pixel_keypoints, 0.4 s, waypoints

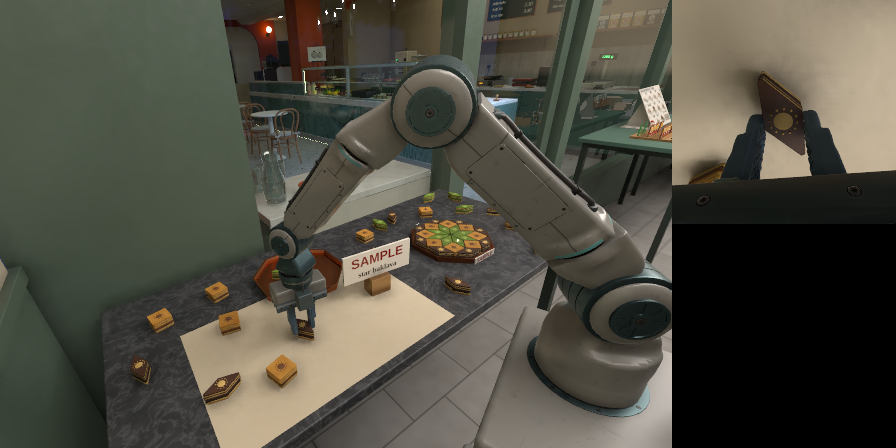R -74 225 731, 5 90 44, 90 -24 37, 30. Base. Camera 1415, -6 -90 -44

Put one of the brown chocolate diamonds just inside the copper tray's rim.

R451542519448614518465605516
